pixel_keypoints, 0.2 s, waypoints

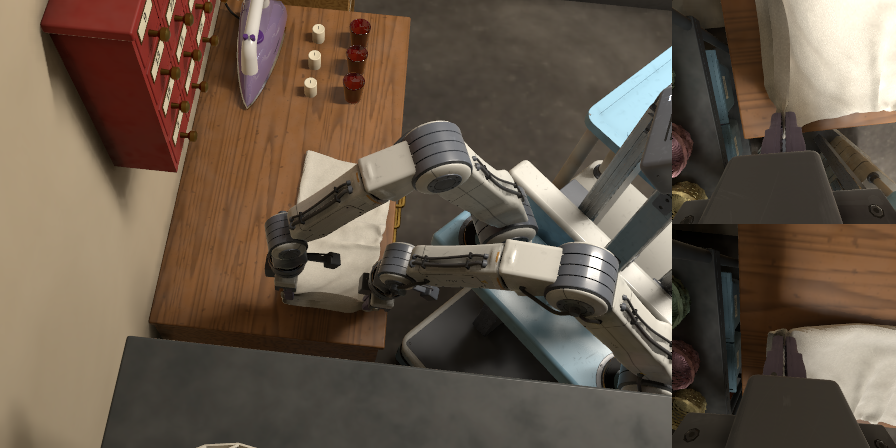R -91 134 1451, -3 47 88, 10 -88 47, 2. L 62 154 1443, -19 34 92, 11 -92 37, 3. Camera 1440, 2 -43 -90

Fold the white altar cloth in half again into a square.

R451556491452601492453590490 L547588489532601491530622490
